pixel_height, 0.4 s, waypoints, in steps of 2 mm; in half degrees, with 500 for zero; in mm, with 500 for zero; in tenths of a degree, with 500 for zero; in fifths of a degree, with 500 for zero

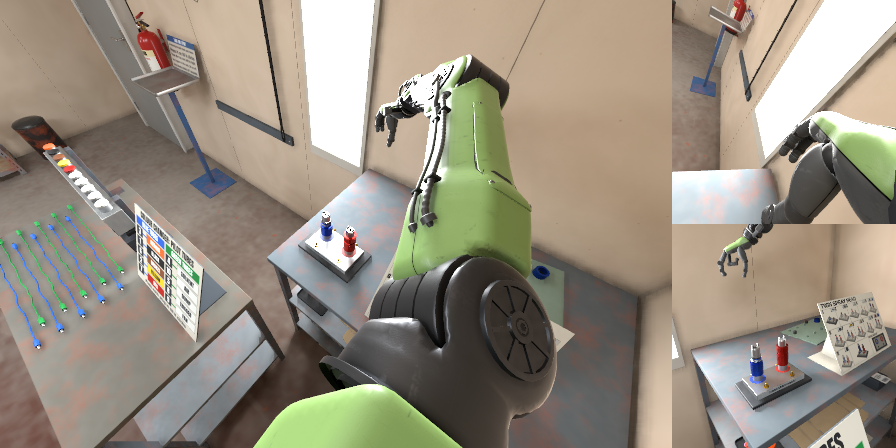R 161 471 770, -3 100 9, -28 -10 96, 63, tips 15 8 124, 24 86 125, 6 86 125, -10 40 66. Base. Head -52 50. Camera 1691, 0 77 64, 100 0 0

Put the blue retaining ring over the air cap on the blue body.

R386134611500500501501t500500500i500500500m500500500r500500499 B398501487
